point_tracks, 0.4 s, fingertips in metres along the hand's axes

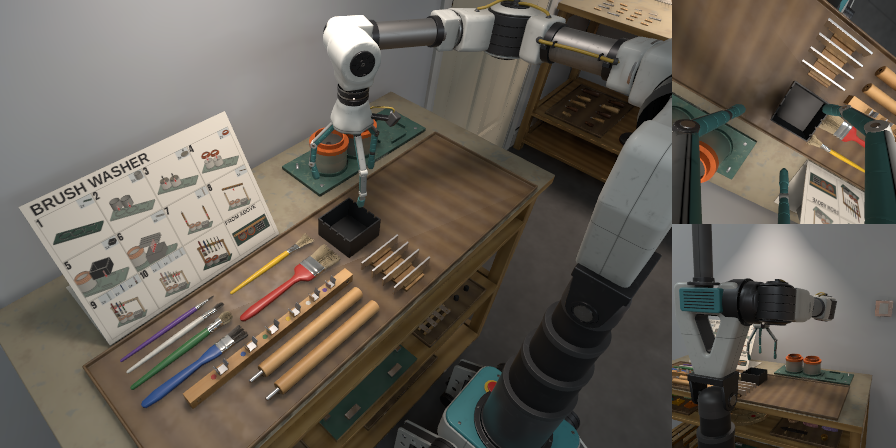R 29 -96 1086, -1 70 71, -68 52 -52, 133, tips 0 -73 200, 63 36 200, -63 36 200. Base. Camera 851, 2 -70 -72
0: (350.3, 133.6, 1.001)
1: (370.6, 163.1, 1.126)
2: (324.3, 196.2, 1.046)
3 thumb: (0.000, -0.073, 0.200)
4 index: (0.063, 0.036, 0.200)
5 middle: (-0.063, 0.036, 0.200)
base: (0.000, 0.000, 0.000)

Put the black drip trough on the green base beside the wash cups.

0: (348.6, 164.5, 1.001)
1: (370.2, 191.1, 1.126)
2: (321.5, 225.0, 1.049)
5 middle: (-0.063, 0.037, 0.200)
